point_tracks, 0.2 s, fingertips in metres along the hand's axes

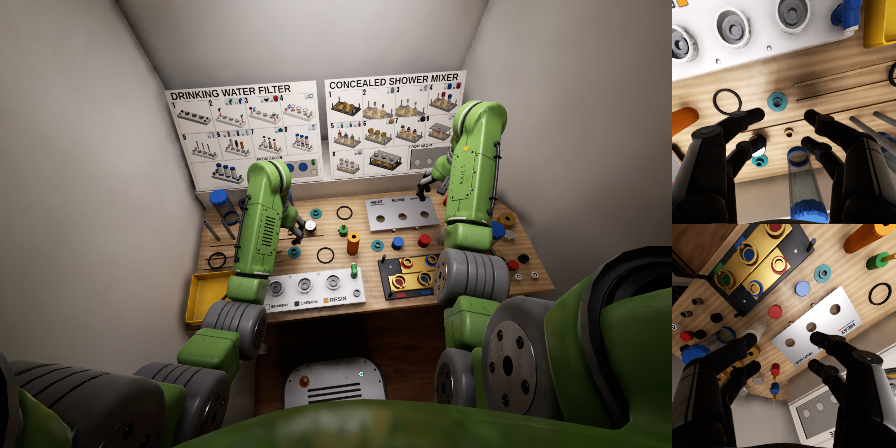R 281 -69 760, 0 51 86, -85 -45 27, 58, tips 18 -37 147, 18 37 147, -18 37 147, -18 -37 147. L -149 32 818, -2 51 86, -99 -13 6, 43, tips 18 29 146, 18 -30 146, -18 -29 147, -18 29 147. Base. Camera 839, 0 -51 -86
0: (453.6, 168.0, 0.657)
1: (451.4, 204.0, 0.750)
2: (424.2, 191.7, 0.771)
3 thumb: (0.018, -0.037, 0.147)
4 index: (0.018, 0.037, 0.147)
5 middle: (-0.018, 0.037, 0.147)
6 ring: (-0.018, -0.037, 0.147)
10: (277.9, 211.5, 0.715)
11: (273.9, 232.6, 0.820)
12: (294.9, 235.3, 0.817)
13 thumb: (0.018, 0.029, 0.146)
14 index: (0.018, -0.030, 0.146)
15 middle: (-0.018, -0.029, 0.147)
16 ring: (-0.018, 0.029, 0.147)
base: (0.000, 0.000, 0.000)

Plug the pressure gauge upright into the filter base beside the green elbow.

0: (453.7, 168.1, 0.657)
1: (451.4, 204.1, 0.749)
2: (424.2, 191.8, 0.771)
3 thumb: (0.018, -0.038, 0.147)
10: (292.8, 200.5, 0.742)
11: (287.9, 221.1, 0.849)
12: (307.8, 225.4, 0.842)
13 thumb: (0.018, 0.030, 0.146)
